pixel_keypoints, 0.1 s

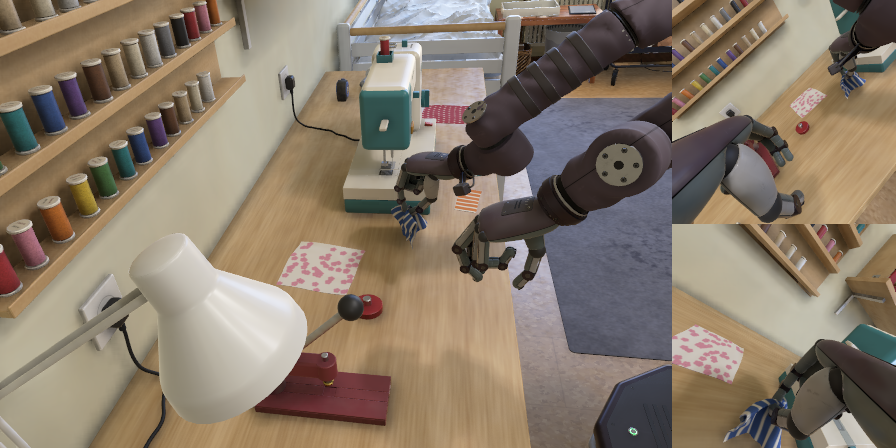R 144 -36 1099, -25 67 70, -79 -56 24, 0, tips 15 27 139, 17 41 139, 7 38 65, -9 36 58, -23 36 52. L 235 74 772, 1 81 58, 90 24 -36, 40, tips 15 -14 140, 24 -69 141, 6 -69 140, -9 -32 70, -22 -31 62. Camera 674, -8 -83 -55

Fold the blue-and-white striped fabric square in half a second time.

R592410498570476500563467499t500507499i501494497m500499500r500500500l500500500 L675471500679583501641567499t499500500i500501500m500501500r500500501l500500501
